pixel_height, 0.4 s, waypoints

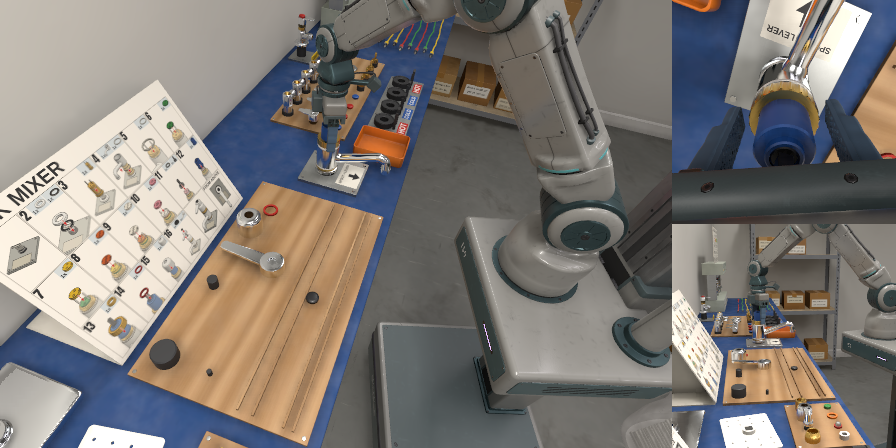R 30 540 752, 0 100 0, 12 0 -99, 66. Camera 641, 6 75 66, 100 -9 0

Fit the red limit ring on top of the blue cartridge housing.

R328131116500501500497
